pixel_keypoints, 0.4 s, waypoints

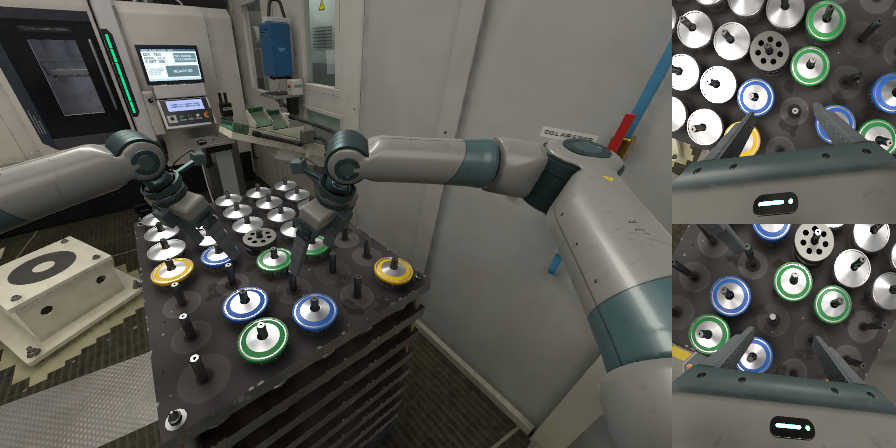R -53 69 626, -28 69 67, 58 -43 69, 108. L -286 51 650, 16 63 76, 88 26 -41, 108. Base. Camera 560, 0 -85 -53

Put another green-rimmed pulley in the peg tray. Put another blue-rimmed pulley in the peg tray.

R488488499456567499492524499 L349481500397544500360520500 B498486481
